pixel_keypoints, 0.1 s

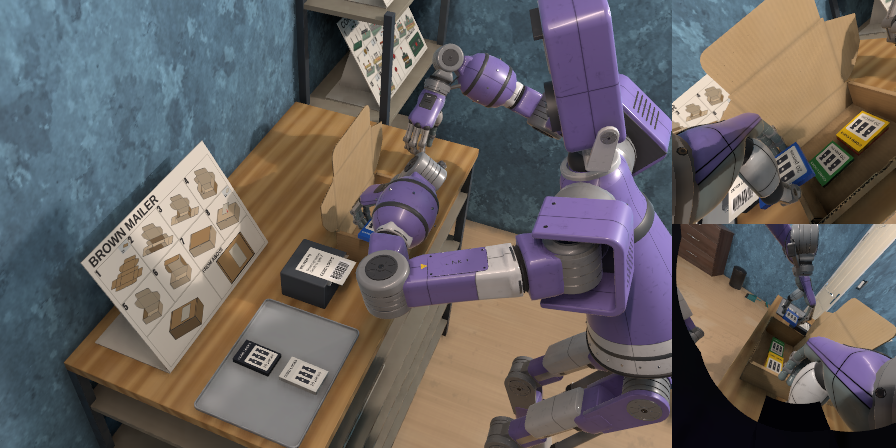R 222 -192 1826, -3 77 64, -54 53 -66, 34, tips 15 22 124, 21 71 125, 4 71 125, -13 72 122. L 98 -2 1643, 1 74 68, 85 36 -40, 50, tips 15 -13 124, 21 -79 125, 4 -79 125, -13 -78 121. Base. Camera 2067, 0 -73 -68

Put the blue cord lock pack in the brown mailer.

R593322500593376501581393499t500500500i500499500m500500500r500500500 L547426519556493521534482516t500482498i500511498m500505499r501503500
